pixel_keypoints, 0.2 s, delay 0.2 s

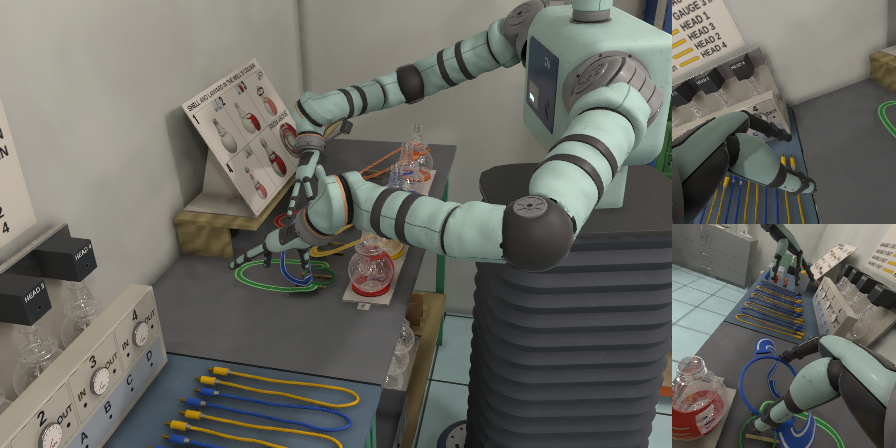R -29 -41 1376, 39 89 25, -54 43 -72, 81, tips 10 1 106, 23 81 107, 4 132 82. L -82 70 1111, 3 64 77, 100 -3 -1, 79, tips 17 -10 107, 22 -74 108, 4 -129 85. Base. Camera 1596, -5 -88 -47

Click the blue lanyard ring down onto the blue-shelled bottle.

R469351519503418514478443520t502511502i498496501m500500500 L444492500479559500423562500t500500500i500500500 B500500500
